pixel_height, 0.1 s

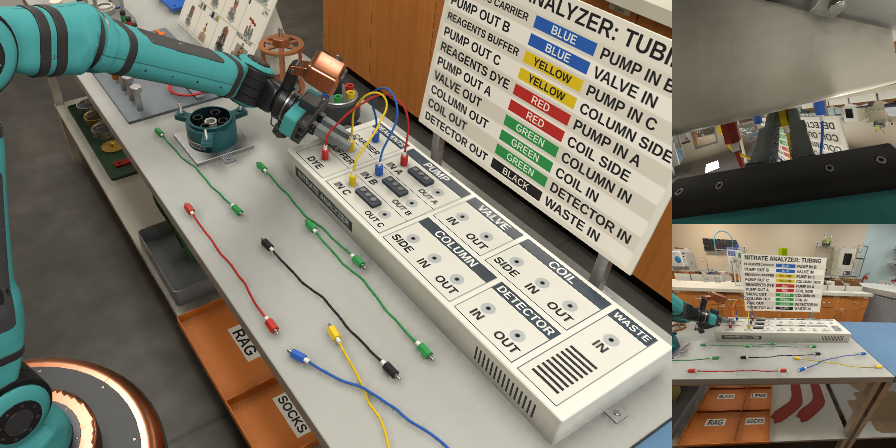R 23 692 1052, 85 38 -36, 39 0 92, 14. Camera 769, 0 65 76, 100 0 0

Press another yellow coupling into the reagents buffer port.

R346140079500500500486
